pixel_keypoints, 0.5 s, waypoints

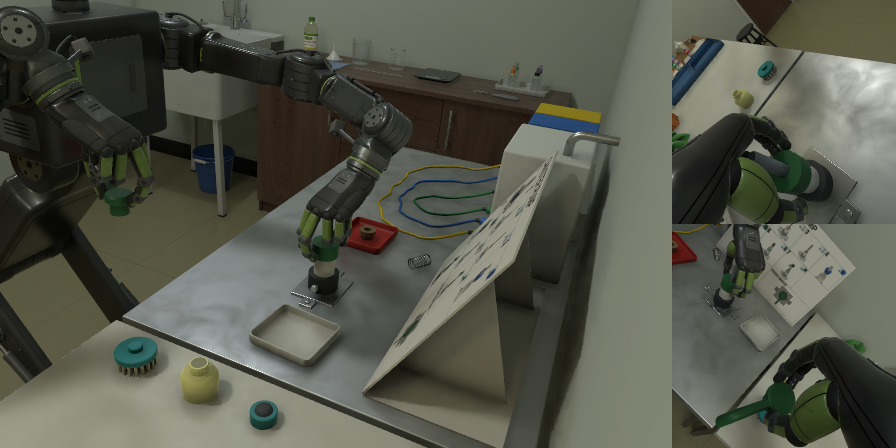R -299 -43 782, -7 88 46, 98 16 -15, 30, tips 15 23 124, 24 68 126, 6 69 125, -10 43 56, -22 42 51. L -16 37 965, -6 88 46, 75 -27 61, 57, tips 15 -11 124, 24 -83 126, 6 -83 125, -10 -40 66, -21 -40 59. Base. Camera 563, 7 -89 -46

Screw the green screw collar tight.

R275324501272448499296454502t501518496i498490497m500493498r500500500l500500500 L494433501490515509488546491t500500500i500500500m500500500r500500500l500500500 B500500500
